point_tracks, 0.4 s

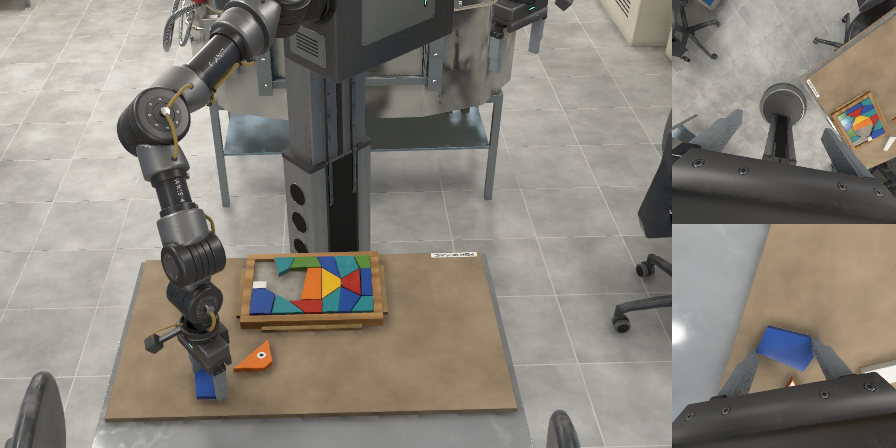R -232 285 1506, 2 79 61, -62 -47 63, 73. L 354 -332 1621, 2 79 61, -75 42 -51, 110. Base. Camera 1172, -2 -79 -61
0: (200.3, 332.1, 1.432)
1: (222.0, 393.6, 1.476)
2: (195.5, 363.7, 1.535)
10: (521.1, -3.1, 1.547)
11: (492.7, 65.7, 1.587)
12: (534.7, 45.1, 1.654)
base: (0.000, 0.000, 0.000)

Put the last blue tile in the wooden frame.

0: (199.6, 326.3, 1.424)
1: (220.2, 386.6, 1.472)
2: (196.1, 360.1, 1.524)
10: (521.2, -3.1, 1.547)
11: (492.8, 65.7, 1.587)
12: (534.8, 45.1, 1.654)
